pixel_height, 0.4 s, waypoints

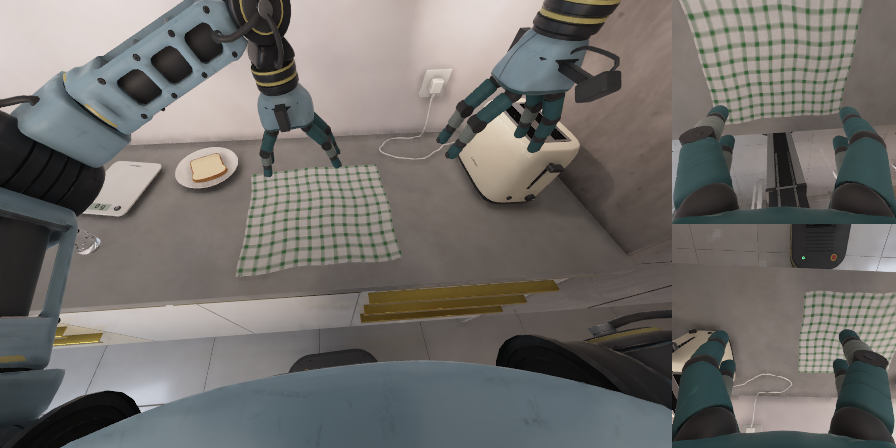R 239 216 304, 0 100 0, -99 0 -11, 112, tips 19 -66 131, 19 66 131, -19 66 131, -19 -66 131. L -66 287 342, 12 99 0, 99 -12 6, 112, tips 19 66 131, 19 -66 131, -19 -66 131, -19 66 131. Base. Camera 531, 0 83 56, 100 0 0

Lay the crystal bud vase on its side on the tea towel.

R488139315500500500500 L313168199514514445500 B500500500
